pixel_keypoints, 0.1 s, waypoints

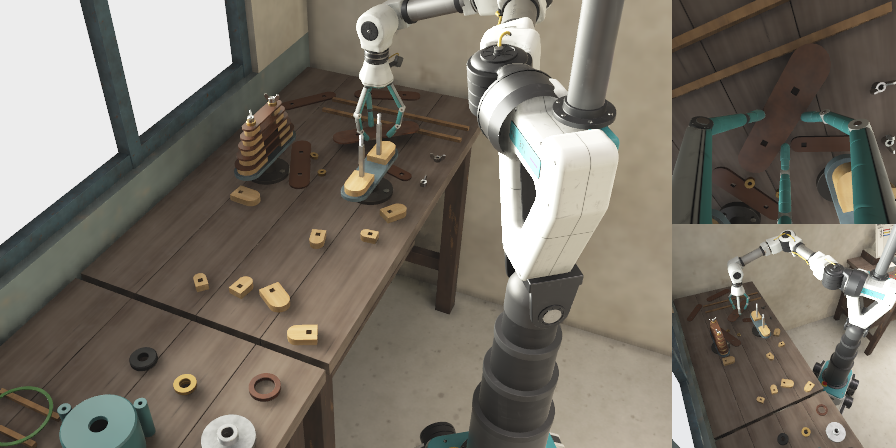R 103 -242 1894, 3 78 63, 25 60 -76, 61, tips 0 -40 199, 30 19 198, -29 19 198. Base. Camera 1051, -3 -78 -63

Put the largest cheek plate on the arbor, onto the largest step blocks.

R546288516540340512550357519t500504500i499497499m501497500 B500499500
